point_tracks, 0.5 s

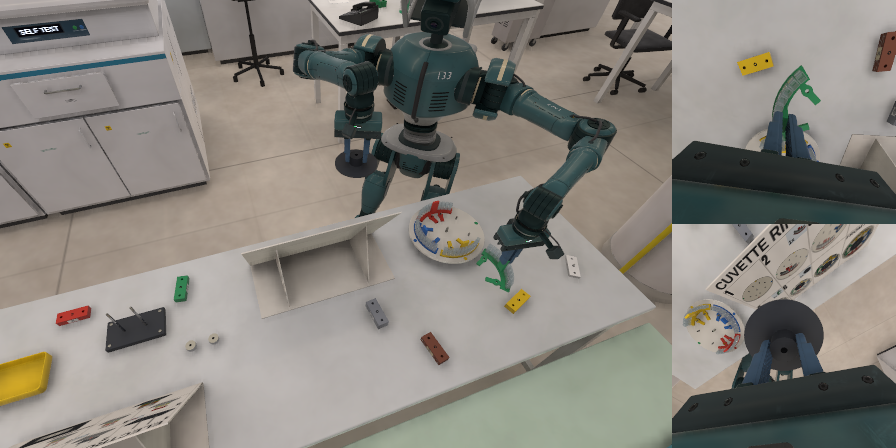R 53 -175 906, 0 65 76, -100 -5 5, 34. L 452 92 921, 0 65 76, -99 13 -11, 7. Base. Camera 937, 1 -65 -76
0: (357.6, 114.8, 0.815)
1: (365.7, 156.1, 0.905)
2: (345.1, 155.3, 0.907)
10: (524.8, 228.5, 0.830)
11: (501.3, 258.4, 0.920)
12: (510.7, 257.0, 0.923)
base: (0.000, 0.000, 0.000)

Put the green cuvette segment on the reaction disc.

0: (358.0, 114.5, 0.815)
1: (359.5, 155.7, 0.905)
2: (351.8, 155.3, 0.906)
10: (525.0, 228.4, 0.830)
11: (502.6, 258.2, 0.920)
12: (509.6, 257.1, 0.922)
base: (-0.042, 0.013, 0.224)
